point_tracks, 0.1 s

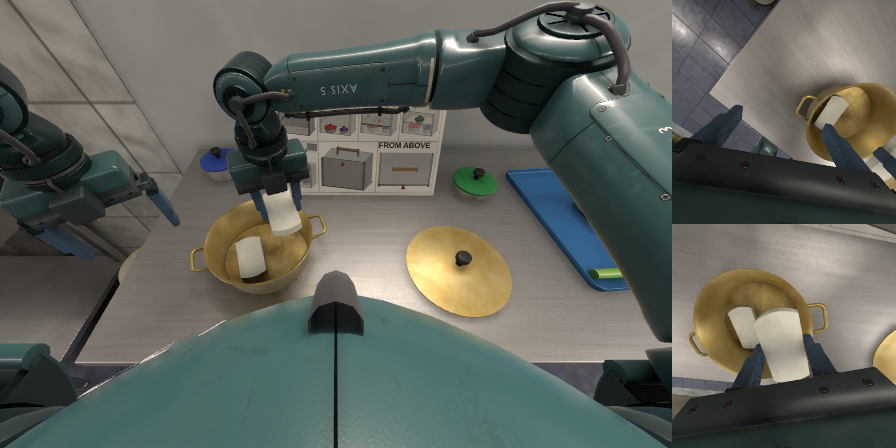R -102 -30 448, 0 62 79, 94 -28 22, 52. L -315 15 373, 0 61 79, 84 -42 33, 110. Base. Head 0 52. Camera 477, 0 -62 -79
0: (264.9, 151.7, 0.354)
1: (260.4, 212.0, 0.440)
2: (298.6, 201.8, 0.456)
10: (60.3, 172.2, 0.278)
11: (174.9, 215.5, 0.395)
12: (79.7, 252.7, 0.352)
base: (0.000, 0.000, 0.000)
head: (-0.001, 0.907)

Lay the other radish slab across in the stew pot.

0: (254.0, 153.7, 0.351)
1: (252.8, 213.6, 0.438)
2: (288.7, 204.0, 0.453)
10: (61.0, 172.2, 0.279)
11: (175.2, 215.5, 0.395)
12: (80.1, 252.6, 0.352)
